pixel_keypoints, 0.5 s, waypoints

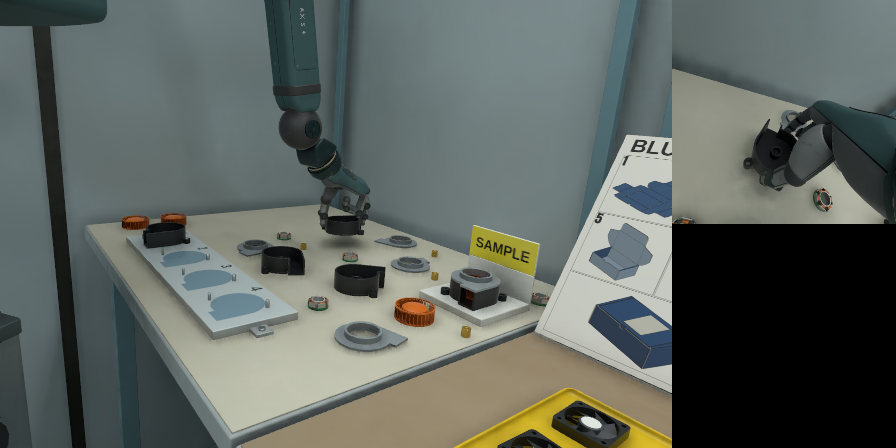R 15 -8 993, -14 83 54, 96 -2 27, 45, tips 15 6 124, 15 88 125, 6 44 64. Base. Camera 286, 5 -97 -24

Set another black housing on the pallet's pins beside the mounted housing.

R506363510484450463504452476t501523498i502477498m500500500 B500500500
